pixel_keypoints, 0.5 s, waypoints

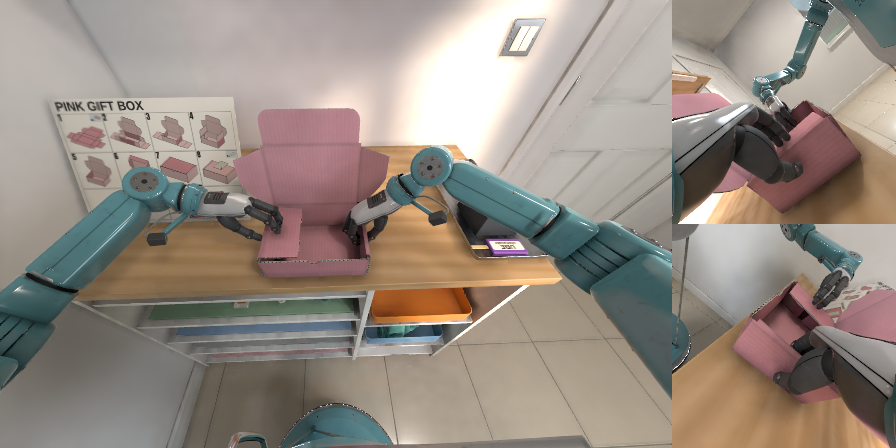R 69 37 536, 0 67 74, -100 0 0, 3, tips 15 44 123, 21 62 124, 4 63 121. L -155 18 497, 53 56 64, -85 37 37, 38, tips 16 -21 124, 21 -74 126, 4 -74 125. Base. Camera 452, 0 -67 -74

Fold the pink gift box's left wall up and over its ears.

R533469506531523505525524505t503523488i499485494m500489494 L401457500418518504440513534t500501500i500501500m500503502 B500500500
